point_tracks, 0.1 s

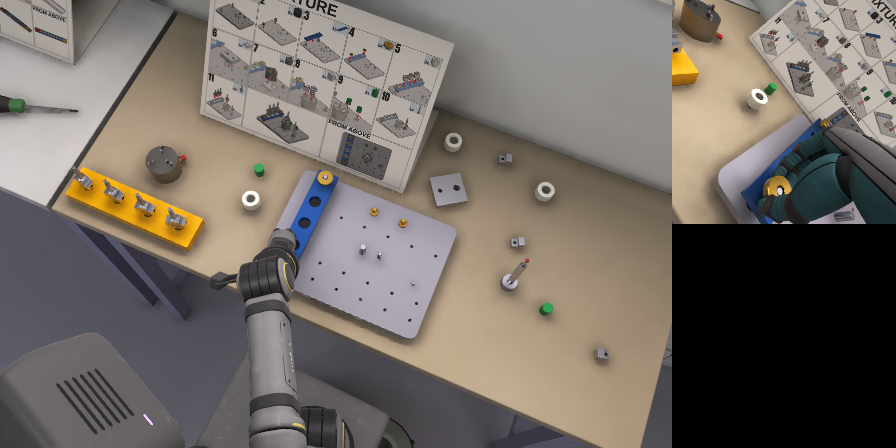R -93 64 1120, -4 43 90, 21 -88 43, 20, tips 13 22 106, 17 53 104, 3 55 104. Base. Camera 1126, 1 -38 -93
0: (276.8, 231.4, 1.012)
1: (276.5, 272.2, 1.112)
2: (282.3, 250.8, 1.129)
3: (0.013, 0.022, 0.106)
4: (0.017, 0.053, 0.104)
5: (0.003, 0.055, 0.104)
base: (0.000, 0.000, 0.000)

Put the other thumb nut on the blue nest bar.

0: (278.3, 232.3, 1.012)
1: (276.5, 267.9, 1.115)
2: (283.4, 255.4, 1.125)
3: (0.013, 0.038, 0.101)
4: (0.017, 0.045, 0.102)
5: (0.004, 0.048, 0.102)
